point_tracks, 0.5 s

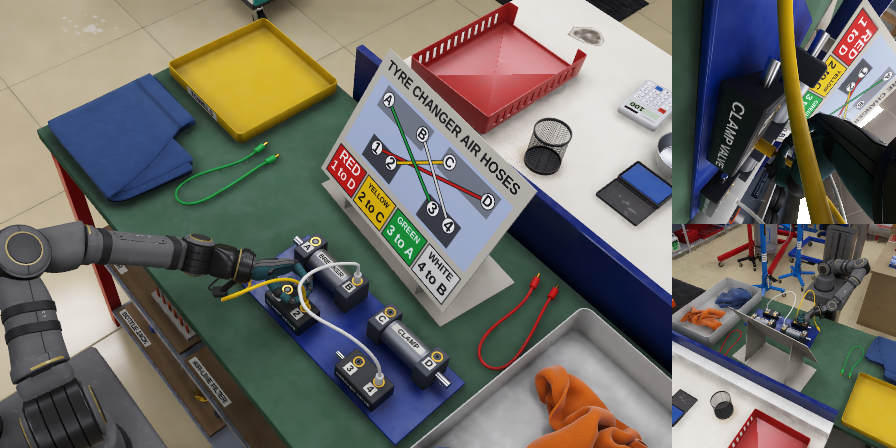R -53 137 1450, 68 72 -15, 70 -56 45, 0, tips 15 30 91, 16 44 92, 5 38 53. Base. Camera 1315, 4 -61 -80
0: (263.0, 250.3, 1.468)
1: (302.4, 300.9, 1.445)
2: (310.2, 294.3, 1.454)
3: (0.015, 0.030, 0.091)
4: (0.016, 0.044, 0.092)
5: (0.005, 0.038, 0.053)
base: (0.000, 0.000, 0.000)

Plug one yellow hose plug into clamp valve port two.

0: (263.1, 249.2, 1.466)
1: (302.5, 299.9, 1.443)
2: (310.5, 293.2, 1.452)
3: (0.015, 0.036, 0.088)
4: (0.017, 0.037, 0.088)
